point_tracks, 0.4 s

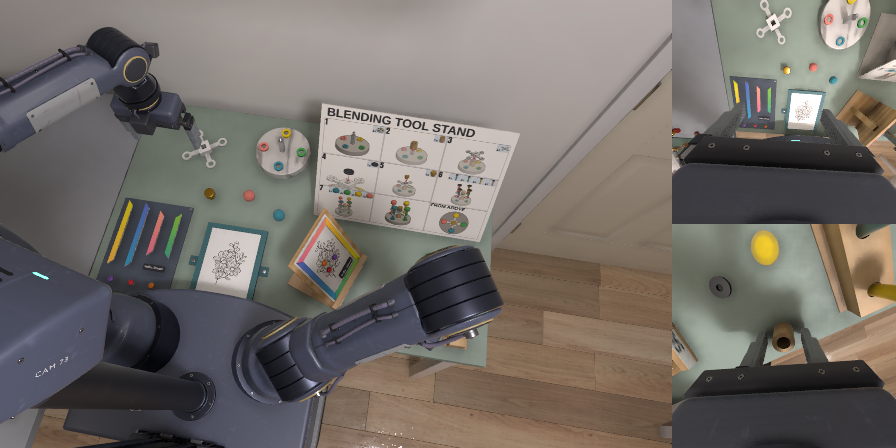R 162 245 1064, -1 37 93, 83 51 -20, 48. L -331 -170 920, -1 37 93, 99 16 -6, 110. Base. Camera 1105, 0 -37 -93
0: (415.2, 322.2, 0.952)
1: (393.5, 323.1, 1.070)
2: (419.7, 340.0, 1.057)
10: (142.8, 98.3, 0.809)
11: (198.0, 141.2, 0.916)
12: (133.8, 131.2, 0.924)
base: (0.000, 0.000, 0.000)

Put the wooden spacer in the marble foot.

0: (415.5, 322.3, 0.952)
1: (394.7, 323.7, 1.070)
2: (418.9, 339.4, 1.057)
10: (142.9, 98.2, 0.809)
11: (198.0, 141.2, 0.916)
12: (133.9, 131.2, 0.924)
